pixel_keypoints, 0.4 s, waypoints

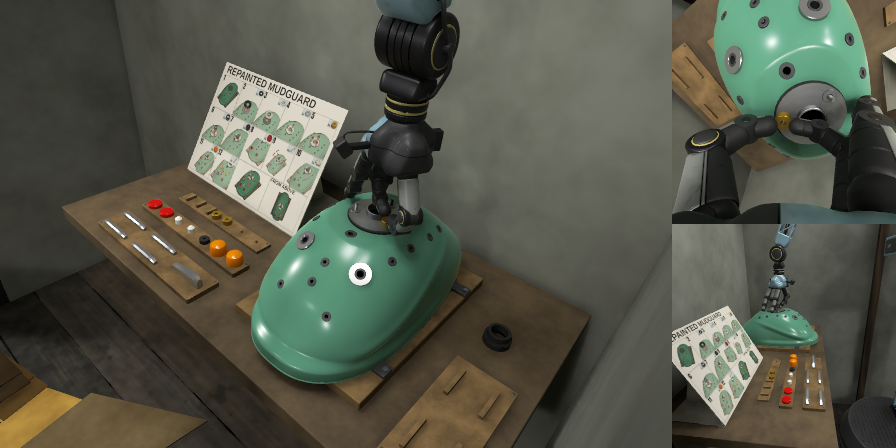R 84 -7 753, -7 82 57, -29 -56 77, 13, tips 0 -20 158, 30 102 174, 0 16 160, -30 105 172. Base. Camera 626, 7 -82 -57

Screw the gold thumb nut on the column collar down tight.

R562392500549496508555487492t500510494i500507495m500485492r500493503 B500500500
